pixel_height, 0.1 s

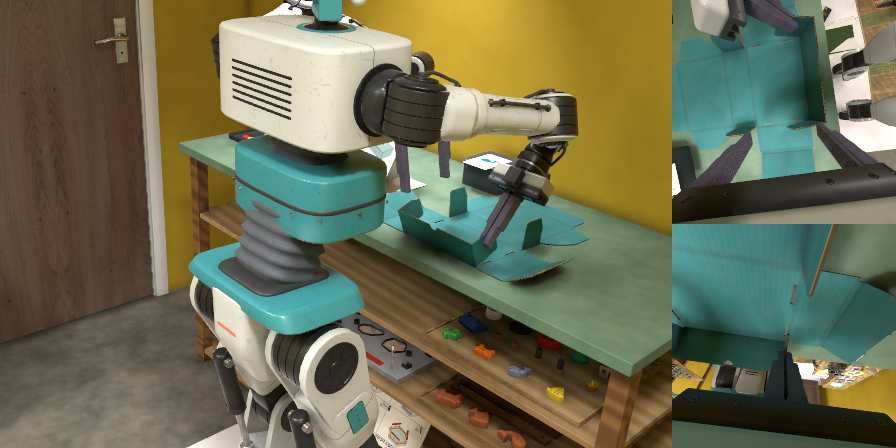R 343 662 1463, -50 77 -41, 64 0 -77, 2. L 230 603 1660, 15 99 -6, -77 7 -64, 118. Base. Camera 722, 2 40 92, 100 -4 0

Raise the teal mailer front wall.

R485241056500500500499 L425181111500501500500 B500500500
